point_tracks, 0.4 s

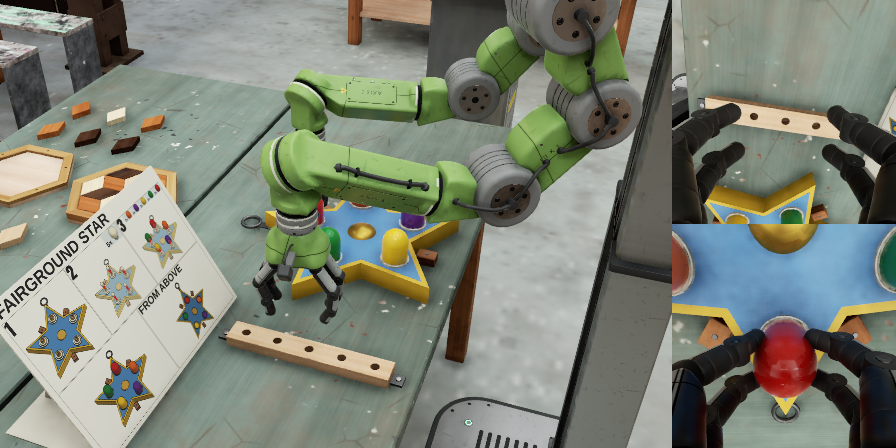R -51 -40 1571, 0 82 57, -34 53 -77, 30, tips 19 -22 146, 18 24 145, -18 25 146, -18 -23 146. L -55 123 1164, 0 82 57, -98 -12 17, 69, tips 19 42 147, 18 -43 147, -18 -42 147, -18 43 146. Base. Camera 941, 0 -82 -57
0: (309.6, 153.7, 1.503)
1: (314.9, 197.9, 1.590)
2: (306.2, 210.3, 1.551)
3: (0.019, -0.022, 0.146)
4: (0.018, 0.024, 0.145)
5: (-0.018, 0.025, 0.146)
6: (-0.018, -0.023, 0.146)
10: (296.9, 240.2, 1.095)
11: (271.5, 298.8, 1.172)
12: (327.2, 306.9, 1.156)
13: (0.019, 0.042, 0.147)
14: (0.018, -0.043, 0.147)
15: (-0.018, -0.042, 0.147)
16: (-0.018, 0.043, 0.146)
base: (0.000, 0.000, 0.000)

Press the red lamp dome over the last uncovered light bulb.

0: (309.4, 152.2, 1.501)
1: (313.5, 198.4, 1.583)
2: (307.3, 207.1, 1.555)
3: (0.018, 0.004, 0.134)
4: (0.020, -0.015, 0.126)
5: (-0.016, -0.014, 0.126)
6: (-0.016, 0.014, 0.128)
10: (296.3, 240.3, 1.096)
11: (271.0, 299.0, 1.172)
12: (326.6, 307.0, 1.157)
15: (-0.018, -0.043, 0.146)
